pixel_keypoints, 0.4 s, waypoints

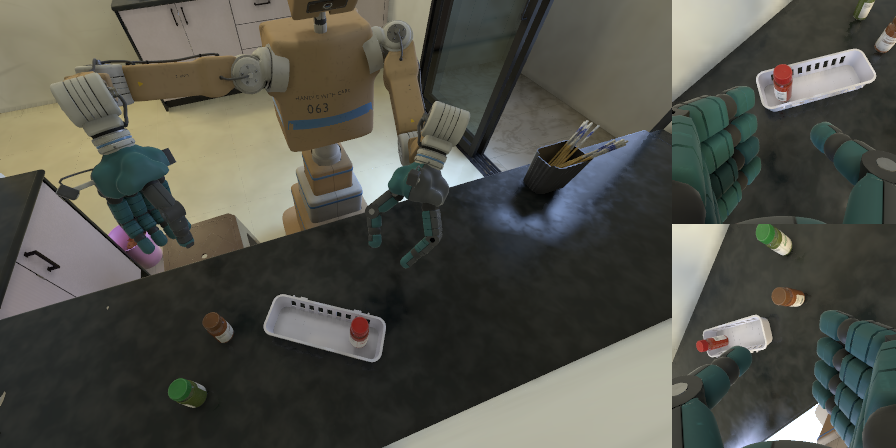R -332 19 622, 32 86 41, -74 -4 67, 69, tips 0 -49 180, 43 46 183, 14 46 183, -14 46 183, -43 46 183. L 126 46 659, -34 92 20, -86 -39 32, 56, tips 0 43 180, 43 -40 183, 14 -40 183, -14 -40 183, -43 -40 183. Camera 1615, -3 -60 -80

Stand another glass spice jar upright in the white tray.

R302469501353542513320553475t500500500i500501500m500501500r500501500l500501500 L579453499540519502575542498t500500500i500500500m500500500r500500500l500500500
